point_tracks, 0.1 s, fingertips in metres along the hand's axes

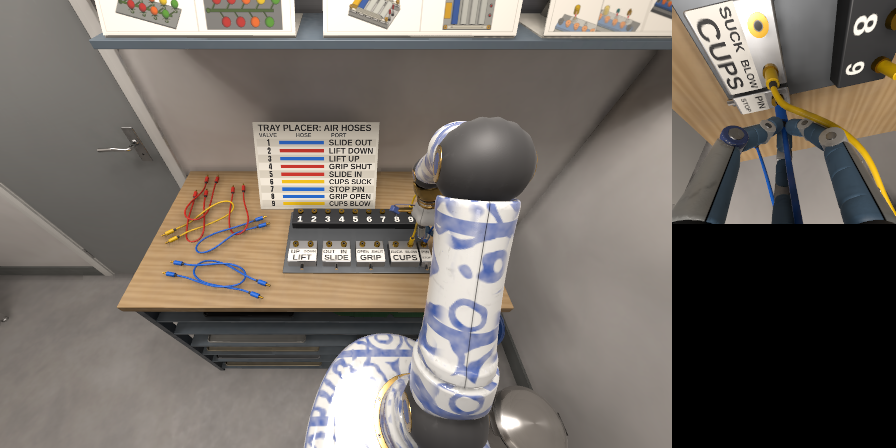R 276 26 803, 26 57 78, 63 -72 31, 4, tips 0 -10 148, 7 7 147, -8 5 148. Base. Head 0 50. Camera 733, 0 -64 -77
0: (428.3, 206.9, 0.709)
1: (425.9, 234.6, 0.799)
2: (430.1, 228.7, 0.806)
3 thumb: (0.000, -0.010, 0.148)
4 index: (0.007, 0.007, 0.147)
5 middle: (-0.008, 0.005, 0.148)
base: (0.000, 0.000, 0.000)
head: (0.000, 0.873)

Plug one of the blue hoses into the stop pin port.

0: (430.1, 202.2, 0.695)
1: (427.9, 230.4, 0.786)
2: (431.4, 225.4, 0.792)
3 thumb: (0.000, -0.004, 0.146)
4 index: (-0.001, 0.003, 0.143)
5 middle: (-0.002, -0.002, 0.143)
